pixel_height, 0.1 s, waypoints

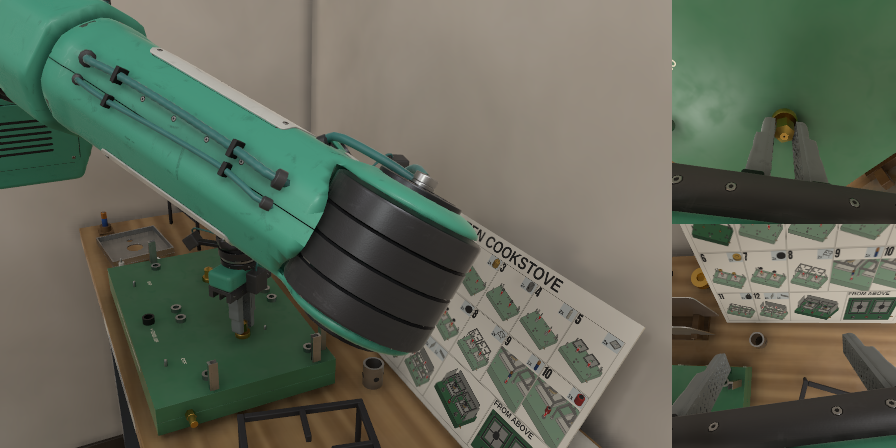R 79 441 783, 44 84 32, 59 0 -80, 110. L -146 630 932, 1 100 -1, 52 0 86, 18. Base. Camera 717, 1 42 91, 100 -3 0

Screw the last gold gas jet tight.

R382272276 L241322085500499501494 B501500500
